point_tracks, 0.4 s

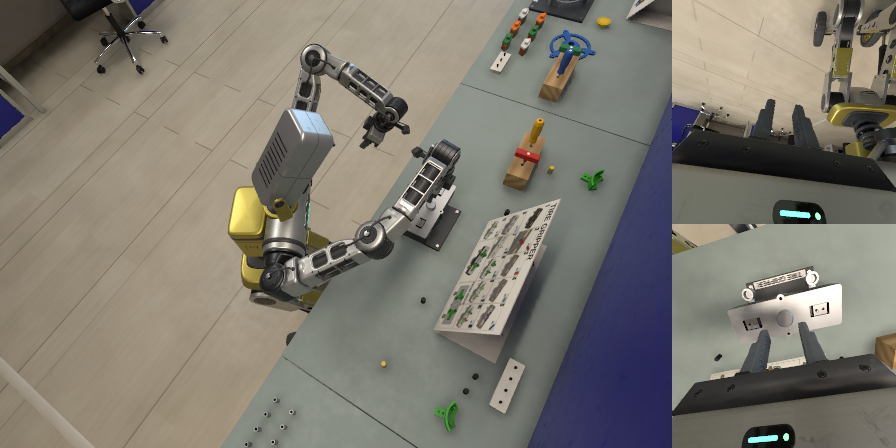R 293 -94 1289, 5 41 91, 53 -78 33, 40. L 100 -286 1474, -38 29 88, -30 86 -41, 26. Base. Camera 1316, -13 -46 -88
0: (438.7, 171.1, 1.180)
1: (427.2, 199.5, 1.279)
2: (436.3, 184.5, 1.299)
10: (380.4, 123.4, 1.368)
11: (362.0, 145.6, 1.464)
12: (365.6, 135.3, 1.483)
base: (0.000, 0.000, 0.000)

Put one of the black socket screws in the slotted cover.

0: (438.8, 170.0, 1.176)
1: (427.3, 198.6, 1.275)
2: (436.4, 183.6, 1.295)
10: (380.4, 123.4, 1.368)
11: (362.1, 145.6, 1.464)
12: (365.6, 135.3, 1.483)
